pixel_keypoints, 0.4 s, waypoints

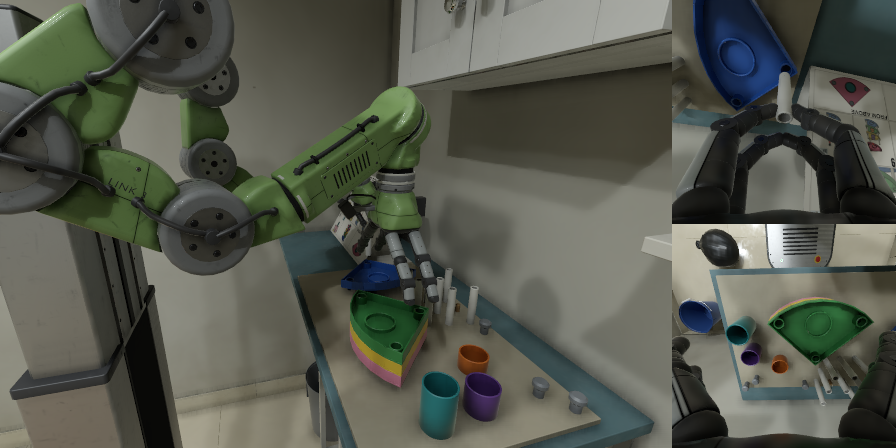R 93 88 563, 0 96 29, -26 -28 92, 126, tips 18 -101 127, 18 102 129, -18 102 129, -18 -102 129. L 117 8 1037, 29 87 40, -42 -26 87, 9, tips 18 13 145, 18 -13 145, -18 -6 142, -18 3 142. Base. Camera 478, 0 -96 -29

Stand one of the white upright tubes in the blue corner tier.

R557474500t500499500i500499500m500499500r500501500 L525460507533509503536511511t500470481i500544468m500534475r500466475 B500500500
